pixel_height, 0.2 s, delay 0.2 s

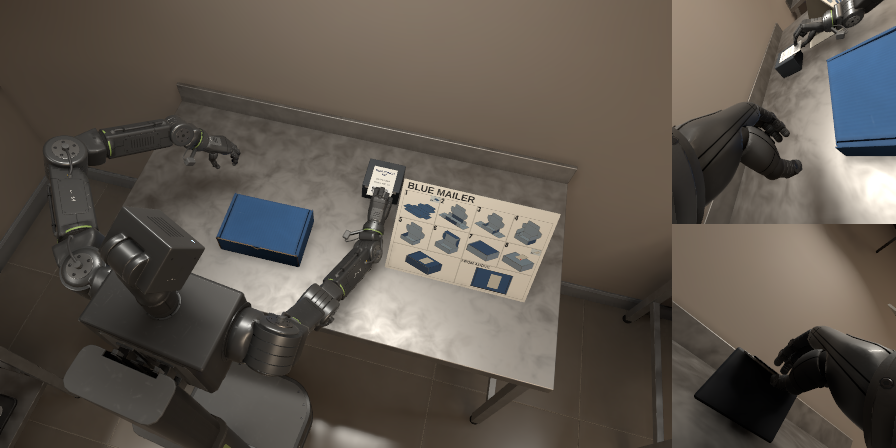R 134 1364 895, 25 44 86, 12 -90 42, 9, tips 13 28 105, 20 52 105, 5 48 105, -8 34 55, -18 33 50. L -333 1267 940, 0 100 1, -95 0 -32, 36, tips 13 -15 105, 17 -63 105, 3 -64 105, -10 -64 102, -23 -66 92. Base. Camera 1444, 0 87 50, 100 0 0

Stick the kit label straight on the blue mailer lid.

R379193080500500500491t500506500i500492500m500496500r500501500l500500500 L225163177500500500501t500501500i500500500m500500500r500500500l500500500 B500500500
